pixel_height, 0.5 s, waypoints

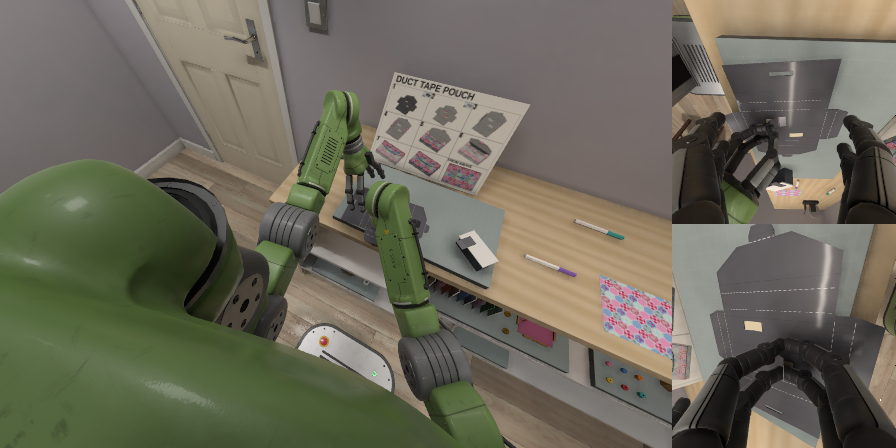R 155 607 392, 19 89 41, -37 45 -82, 0, tips 18 -4 145, 18 5 145, -18 4 145, -18 -6 145. L 98 546 459, 35 92 -20, 49 0 87, 126, tips 19 74 146, 18 -74 146, -18 -74 147, -18 74 147. Base. Camera 652, 0 85 52, 100 0 0

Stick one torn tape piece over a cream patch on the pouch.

R384218039462501513500t500526483i500463473m500465473r500537473 L367189106i500501501m500500500r500499500 B500500500
